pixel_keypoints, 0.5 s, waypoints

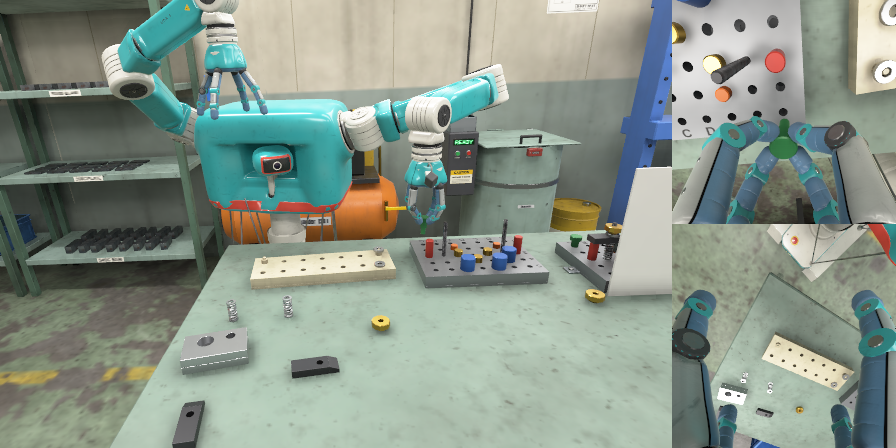R -221 -241 845, 4 93 36, 97 4 -22, 126, tips 0 -73 123, 72 0 123, 0 72 123, -72 0 123. L 188 -14 858, 4 93 36, -77 26 -58, 16, tips 0 14 123, 14 0 123, 0 -15 122, -15 0 122. Base. Camera 395, -4 -93 -36

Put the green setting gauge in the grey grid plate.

R387236500 L588418508583501512589498502t500485492i479500487m500520488r520500488
